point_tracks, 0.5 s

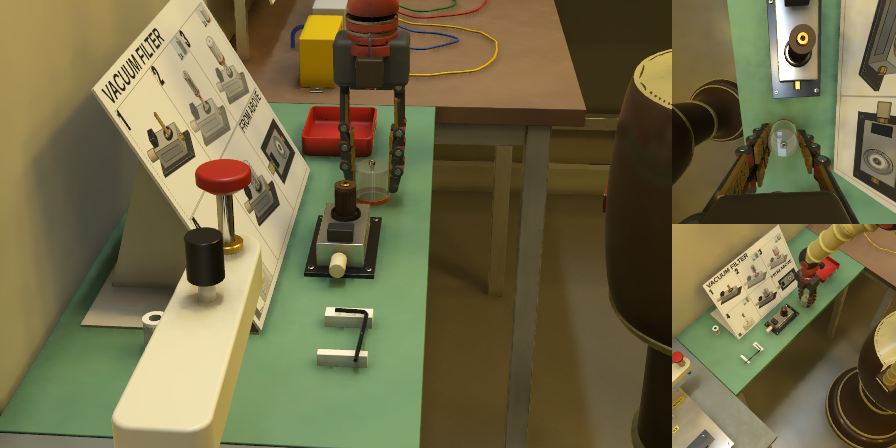R 46 -68 1436, 2 90 44, -99 -3 10, 42. Camera 616, -1 -90 -44
0: (371.0, 80.6, 1.383)
1: (395.3, 170.4, 1.433)
2: (347.2, 169.3, 1.439)

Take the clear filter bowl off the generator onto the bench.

0: (371.5, 83.1, 1.385)
1: (401.7, 172.9, 1.434)
2: (341.8, 171.4, 1.442)
